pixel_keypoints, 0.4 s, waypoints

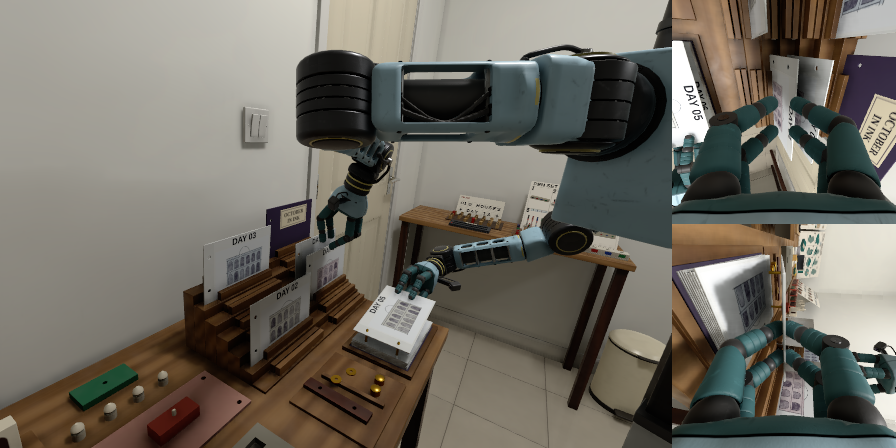R 170 173 789, -65 32 -69, 0 -91 -42, 0, tips 19 -5 130, 19 5 130, -19 6 131, -19 -5 130. L -8 35 758, -38 82 42, -77 -53 34, 12, tips 18 14 131, 19 -14 131, -19 -14 131, -19 14 131. Base. Camera 454, 8 -96 -28

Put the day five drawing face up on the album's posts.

R590581503568618504568608504t500528480i500460464m500458460r500540463 L509458523485516522492525526t500500500i500500501m500500500r500500500 B500500500
